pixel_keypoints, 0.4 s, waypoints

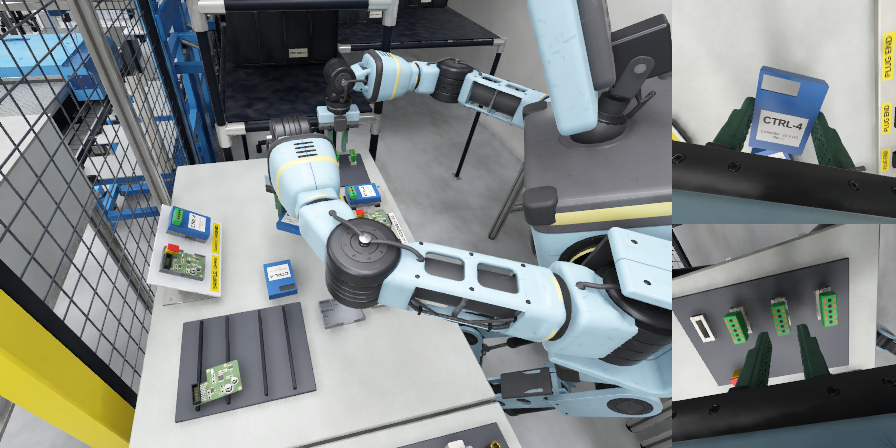R 3 -226 1022, -3 71 70, 98 -10 15, 29. L -93 -18 798, -4 71 70, 95 25 -20, 59. Base. Camera 624, 3 -71 -70

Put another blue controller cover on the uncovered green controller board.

R500326511491384510507383510 L487418519500476539472486494 B500500500
